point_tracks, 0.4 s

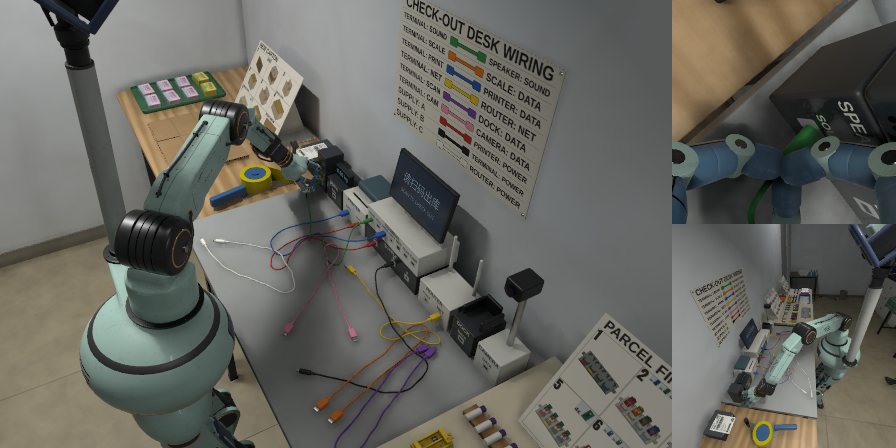R -74 -134 1871, 56 46 69, 71 17 -68, 1, tips 0 -9 133, 5 3 129, -8 6 133. Base. Camera 1112, 0 -77 -63
0: (291.1, 164.1, 1.787)
1: (310.9, 182.6, 1.878)
2: (315.2, 183.4, 1.863)
3: (0.000, -0.009, 0.133)
4: (0.005, 0.003, 0.129)
5: (-0.008, 0.006, 0.133)
base: (0.000, 0.000, 0.000)

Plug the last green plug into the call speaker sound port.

0: (291.0, 164.5, 1.787)
1: (310.9, 183.1, 1.876)
2: (315.0, 183.8, 1.863)
3: (0.000, -0.009, 0.131)
4: (0.008, 0.005, 0.130)
5: (-0.007, 0.004, 0.130)
base: (0.000, 0.000, 0.001)
